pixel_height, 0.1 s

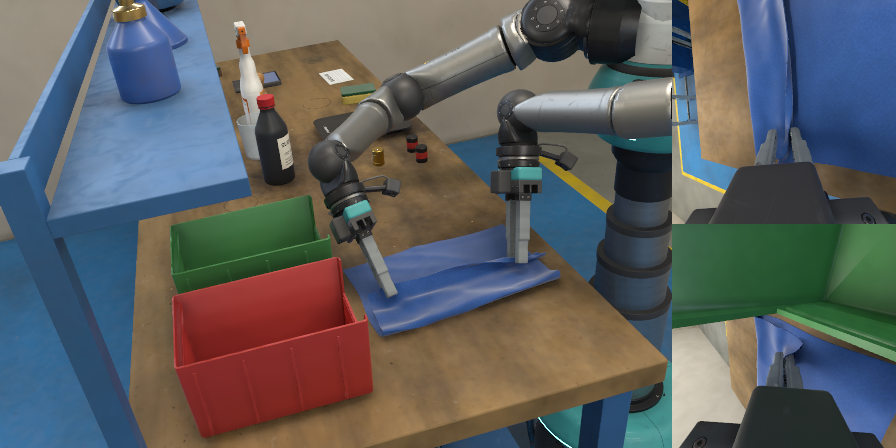R 10 601 798, 33 70 -63, -20 70 68, 2. L 219 597 849, -11 87 -49, -25 45 86, 18. Camera 622, -6 51 86, 99 12 0

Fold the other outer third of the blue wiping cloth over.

R388289021500500500498 L516252029505501502500
